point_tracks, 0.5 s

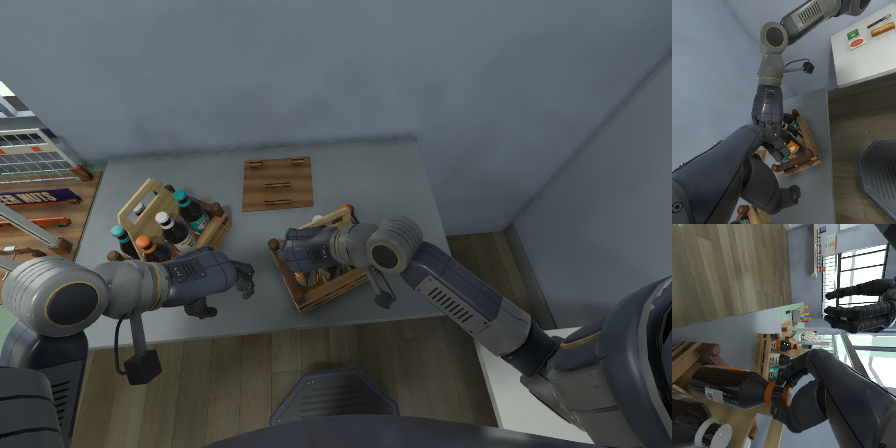R -69 45 659, -27 -18 95, -92 34 -19, 19, tips 15 28 124, 23 64 126, 6 60 125, -10 43 56, -22 42 51. L -176 123 532, 0 50 87, -79 53 -31, 42, tips 15 -18 124, 24 -75 125, 6 -75 125, -10 -41 66, -21 -40 60. Base. Head -6 60. Camera 855, 0 -50 -87
0: (312.5, 262.9, 0.545)
1: (309.5, 241.7, 0.663)
2: (291.1, 248.7, 0.655)
3: (0.015, 0.028, 0.124)
4: (0.023, 0.064, 0.126)
5: (0.006, 0.060, 0.125)
6: (-0.010, 0.043, 0.056)
7: (-0.022, 0.042, 0.051)
10: (200.1, 271.4, 0.428)
11: (209.0, 310.8, 0.522)
12: (243.2, 287.8, 0.541)
13: (0.015, -0.018, 0.124)
14: (0.024, -0.075, 0.125)
15: (0.006, -0.075, 0.125)
16: (-0.010, -0.041, 0.066)
17: (-0.021, -0.040, 0.060)
base: (0.000, 0.000, 0.000)
head: (-0.100, 1.050)

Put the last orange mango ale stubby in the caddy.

0: (312.8, 265.8, 0.556)
1: (306.4, 245.6, 0.672)
2: (295.1, 249.9, 0.667)
3: (0.017, 0.052, 0.115)
4: (0.021, 0.046, 0.120)
5: (0.006, 0.053, 0.122)
6: (-0.011, 0.043, 0.056)
10: (200.2, 271.5, 0.428)
11: (209.0, 310.9, 0.522)
12: (243.3, 287.8, 0.541)
13: (0.016, -0.018, 0.124)
14: (0.024, -0.076, 0.126)
16: (-0.010, -0.041, 0.065)
head: (-0.102, 1.049)
